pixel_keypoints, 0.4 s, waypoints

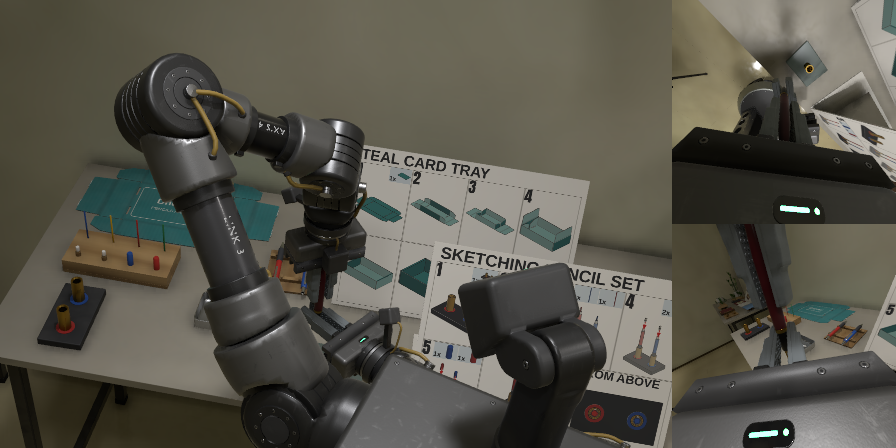R -37 138 1419, -72 -50 49, 69 -42 59, 10. L -24 102 1379, -9 76 64, 90 -21 38, 13. Base. Camera 1950, 9 -76 -65

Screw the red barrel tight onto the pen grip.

R531694500470635501481624499 L490509500497593502468604498
